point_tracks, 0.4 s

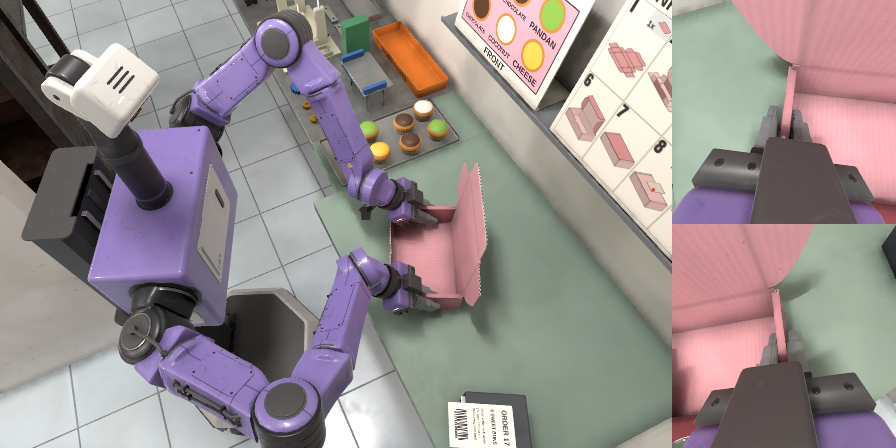R 204 166 1034, 77 36 52, -5 86 -51, 14. L 225 -22 1155, 75 30 59, -6 92 -39, 21. Base. Camera 1018, -8 -52 -85
0: (390.0, 283.7, 0.972)
1: (429.5, 292.8, 1.043)
2: (430.3, 307.6, 1.026)
10: (394.9, 197.2, 1.084)
11: (428.9, 221.6, 1.147)
12: (428.7, 205.9, 1.163)
base: (0.000, 0.000, 0.000)

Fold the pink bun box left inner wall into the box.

0: (391.1, 284.1, 0.972)
1: (430.4, 293.4, 1.043)
2: (431.2, 307.3, 1.027)
10: (393.6, 193.0, 1.075)
11: (427.4, 220.0, 1.136)
12: (426.7, 201.2, 1.157)
